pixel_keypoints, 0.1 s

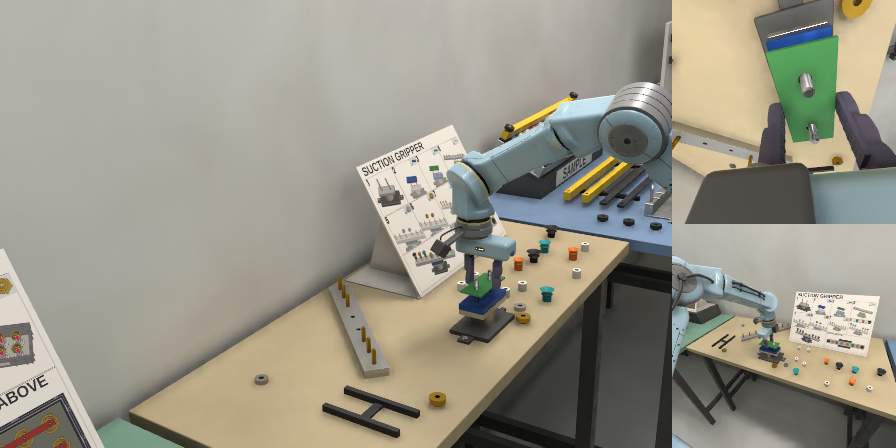R 258 101 1501, 5 94 33, 81 16 -57, 43. Base. Camera 715, -5 -94 -34

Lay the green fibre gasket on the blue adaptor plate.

R635492501622577499648586503
